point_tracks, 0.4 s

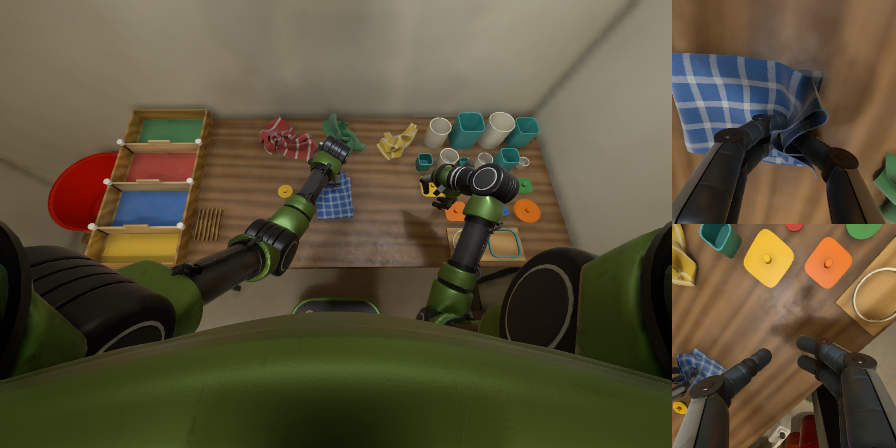R 288 -84 806, 0 22 97, 70 70 -16, 26, tips 0 -22 146, 12 21 147, -12 21 147. L -7 -158 1000, 0 49 87, -4 -87 49, 0, tips 0 8 146, 12 -6 147, -12 -5 148. Base. Head 0 69. Camera 905, 0 -36 -93
0: (447.9, 179.7, 0.689)
1: (425.9, 189.7, 0.810)
2: (437.5, 200.2, 0.803)
3: (0.000, -0.022, 0.146)
4: (0.012, 0.021, 0.147)
5: (-0.012, 0.021, 0.147)
10: (332.7, 157.8, 0.895)
11: (332.9, 178.2, 1.005)
12: (333.2, 182.5, 0.996)
13: (0.000, 0.008, 0.146)
14: (0.012, -0.006, 0.147)
15: (-0.012, -0.005, 0.148)
base: (0.000, 0.000, 0.000)
head: (0.000, 1.200)

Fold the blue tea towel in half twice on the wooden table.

0: (447.9, 179.7, 0.689)
1: (425.8, 189.7, 0.810)
2: (437.4, 200.1, 0.803)
10: (333.1, 156.5, 0.845)
11: (333.3, 177.2, 0.956)
12: (333.5, 181.8, 0.947)
13: (0.000, -0.001, 0.143)
14: (0.012, 0.000, 0.145)
15: (-0.012, 0.003, 0.144)
head: (0.000, 1.199)
